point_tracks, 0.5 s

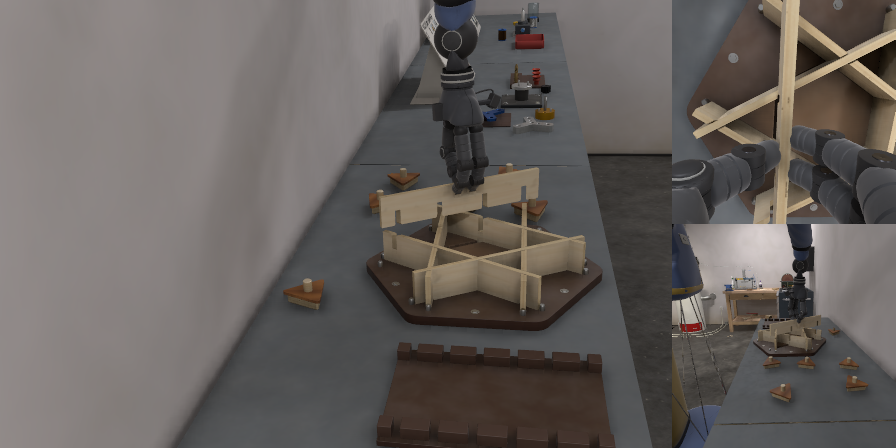R 237 -82 1427, 9 94 33, 29 29 -91, 3, tips 0 -13 176, 15 12 178, -15 12 178. Camera 669, -7 -91 -40
0: (458.0, 117.0, 1.387)
1: (458.0, 178.1, 1.438)
2: (463.3, 181.0, 1.417)
3: (0.000, -0.013, 0.176)
4: (0.015, 0.012, 0.178)
5: (-0.015, 0.012, 0.178)

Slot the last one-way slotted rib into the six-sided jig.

0: (458.2, 123.2, 1.393)
1: (458.5, 184.0, 1.442)
2: (463.2, 186.6, 1.424)
3: (0.000, 0.010, 0.164)
4: (0.015, -0.006, 0.170)
5: (-0.015, -0.005, 0.170)
